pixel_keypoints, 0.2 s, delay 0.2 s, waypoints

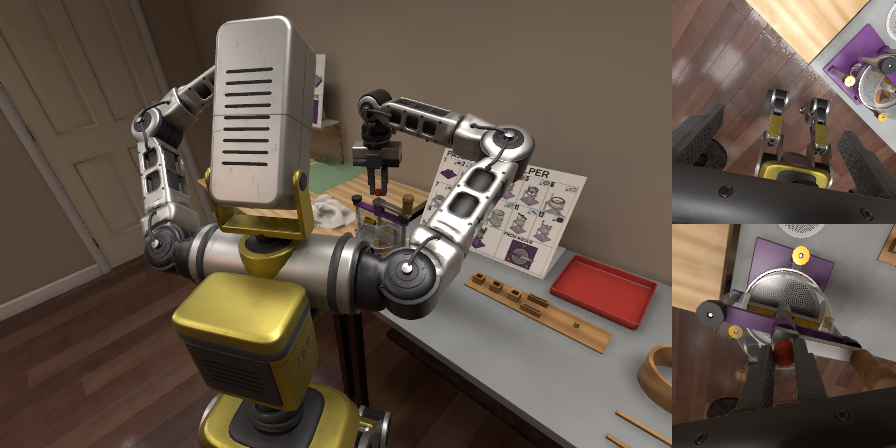R 108 -86 851, 10 84 54, 95 9 -31, 19. L -148 -198 834, 10 84 54, 95 9 -31, 110. Base. Camera 704, -10 -84 -54

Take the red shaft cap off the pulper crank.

R555361505552429504560432506 L430305501 B500500500
